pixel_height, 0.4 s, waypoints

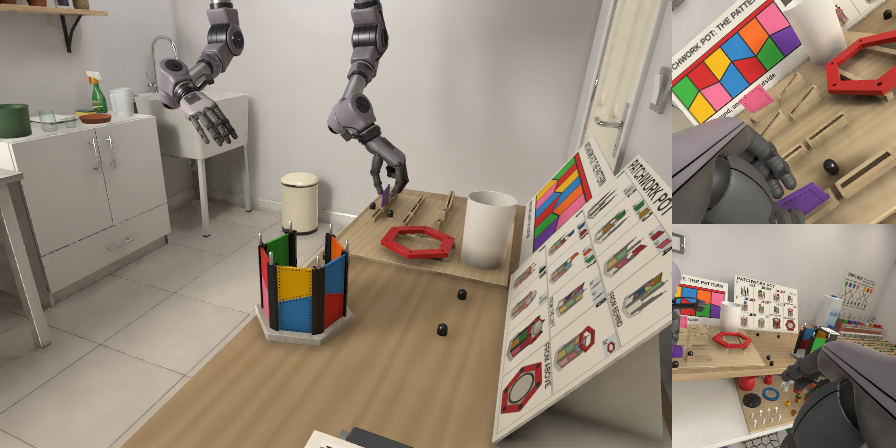R -281 243 1128, 46 89 -2, 43 -24 -87, 96, tips 15 -12 123, 26 105 124, 5 106 125, -16 106 122, -40 102 103. L 141 366 1093, 0 100 0, -92 0 39, 18, tips 15 -31 124, 22 -63 125, 5 -64 125, -11 -41 66, -27 -38 60. Base. Camera 426, 1 39 92, 100 -2 0

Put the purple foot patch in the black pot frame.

R224137183t500500500i500500500m500500500r500500500 L386189060500500500491t500495500i500505500m500504500r500500500l500500499 B500500500
